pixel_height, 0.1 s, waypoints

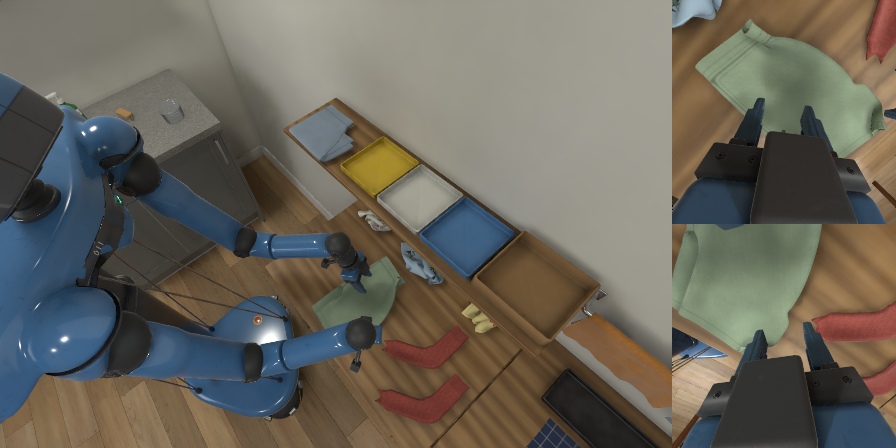R 7 1057 268, 8 96 26, 99 -4 -15, 53. L 4 1059 438, 32 94 -14, -33 -3 -94, 53. Base. Camera 1138, -7 84 54, 100 9 0

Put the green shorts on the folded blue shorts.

R368325077496471505507 L358282074502521504507 B500500500
